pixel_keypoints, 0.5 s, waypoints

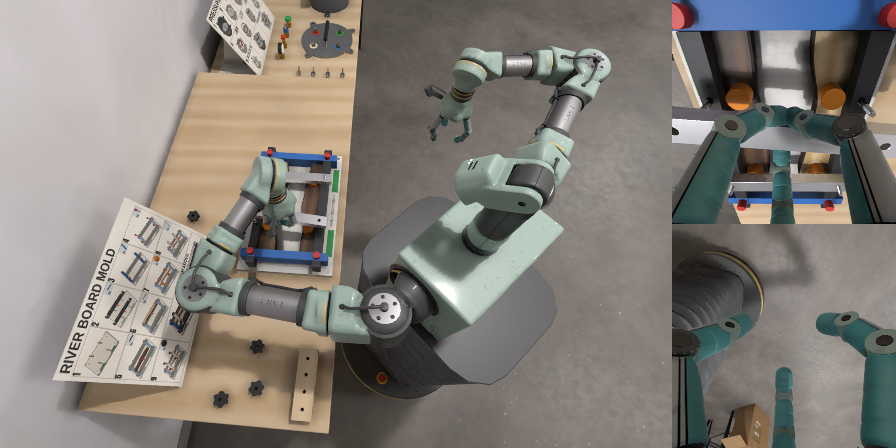R 339 -283 1054, 1 44 90, 91 -37 17, 64, tips 0 -40 147, 35 20 147, -35 20 146. L -147 -10 977, 2 42 91, -90 39 -16, 16, tips 0 8 144, 5 1 144, -29 -20 146. Base. Camera 1002, -1 -43 -90

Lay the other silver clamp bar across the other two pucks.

R620319500597368501618357500t500499499i500500500m499500500 L441465502441499501455491503t500475482i467515468m538524476 B500500500
